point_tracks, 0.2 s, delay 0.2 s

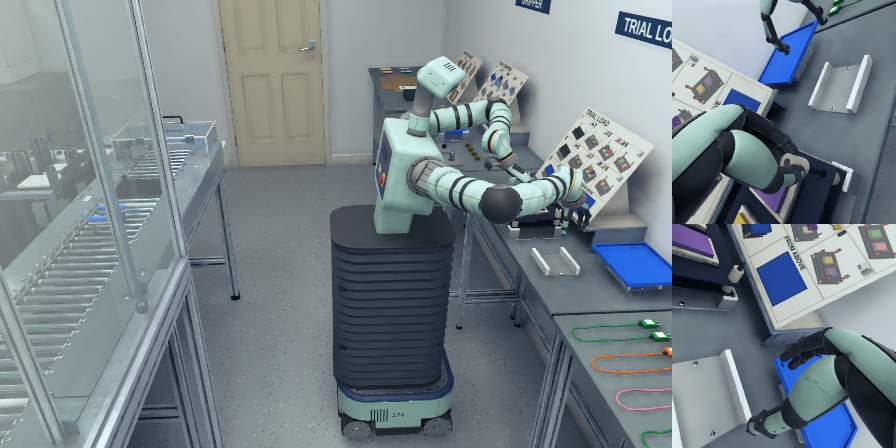R 689 13 1507, 3 88 47, 83 -28 48, 66, tips 13 0 105, 18 78 105, 3 78 105. L 592 -81 1681, 3 88 47, -88 -21 43, 11, tips 13 -26 104, 18 -49 105, 4 -50 106. Base. Camera 877, -3 -88 -47
0: (579.9, 189.7, 1.451)
1: (562.7, 231.6, 1.487)
2: (580.9, 223.3, 1.528)
3: (0.013, 0.000, 0.105)
4: (0.018, 0.078, 0.105)
5: (0.003, 0.078, 0.105)
10: (523.0, 163.3, 1.625)
11: (512.8, 197.1, 1.688)
12: (522.5, 198.8, 1.675)
13: (0.013, -0.026, 0.104)
14: (0.018, -0.049, 0.105)
15: (0.004, -0.050, 0.106)
base: (0.000, 0.000, 0.000)

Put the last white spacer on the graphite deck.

4: (0.018, 0.079, 0.105)
10: (522.6, 167.6, 1.622)
11: (514.4, 200.7, 1.688)
12: (520.7, 201.8, 1.680)
13: (0.013, -0.036, 0.101)
14: (0.018, -0.044, 0.103)
15: (0.004, -0.045, 0.104)
